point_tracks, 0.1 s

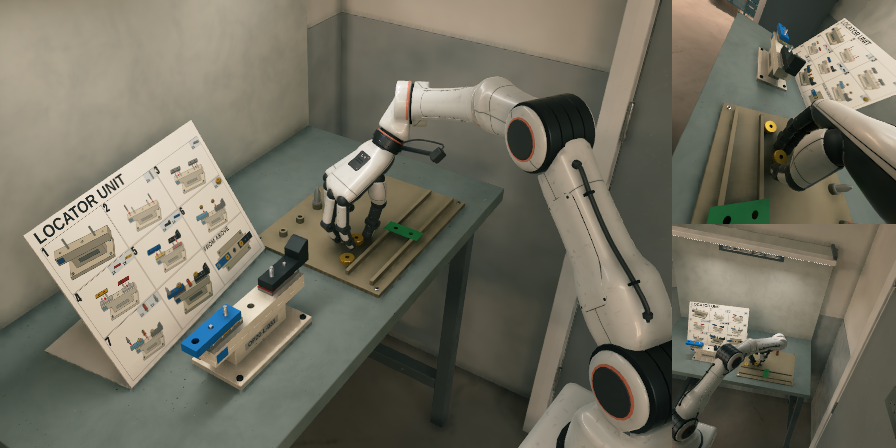R 41 24 1442, -1 81 58, -87 28 -41, 24, tips 21 40 177, 34 83 179, 9 86 178, -14 57 94, -30 56 85. Camera 882, 0 -81 -58
0: (356.2, 185.5, 1.373)
1: (363.9, 231.7, 1.451)
2: (345.6, 237.9, 1.434)
3: (0.021, 0.040, 0.177)
4: (0.034, 0.083, 0.179)
5: (0.009, 0.086, 0.178)
6: (-0.014, 0.057, 0.094)
7: (-0.030, 0.056, 0.085)

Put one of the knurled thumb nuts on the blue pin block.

0: (356.0, 184.6, 1.371)
1: (360.4, 232.1, 1.447)
2: (348.7, 236.0, 1.435)
3: (0.022, 0.047, 0.176)
4: (0.034, 0.081, 0.178)
5: (0.009, 0.081, 0.177)
